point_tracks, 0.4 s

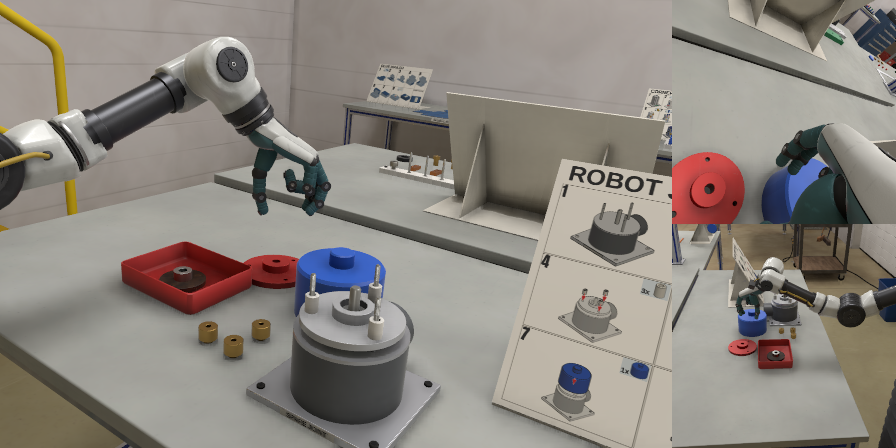R -75 -28 818, -8 94 33, 94 -4 35, 55, tips 15 12 124, 24 82 125, 6 82 125, -10 41 66, -22 39 59. Base. Camera 387, 8 -94 -33
0: (289.7, 125.1, 0.779)
1: (261.1, 205.1, 0.805)
2: (309.1, 203.7, 0.831)
3: (0.015, 0.012, 0.124)
4: (0.024, 0.082, 0.125)
5: (0.006, 0.082, 0.125)
6: (-0.010, 0.041, 0.066)
7: (-0.022, 0.039, 0.059)
base: (0.000, 0.000, 0.000)

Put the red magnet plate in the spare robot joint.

0: (279.8, 151.8, 0.839)
1: (253.7, 225.5, 0.865)
2: (298.8, 223.4, 0.891)
7: (-0.021, 0.039, 0.059)
